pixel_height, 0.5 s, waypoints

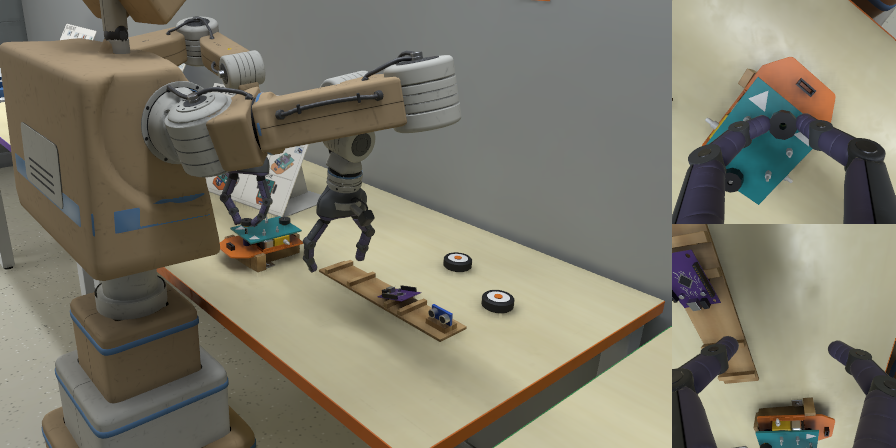R 8 508 1064, -7 99 12, -88 0 -48, 80, tips 0 -49 146, 0 48 147. L -183 517 1274, -4 98 -19, -97 0 23, 21, tips 0 18 146, 0 -19 147. Base. Camera 613, 0 38 92, 100 -1 0

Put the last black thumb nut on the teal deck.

R336258105500500500501t500500500i500500500 L245221088499508500484t500496499i500506498
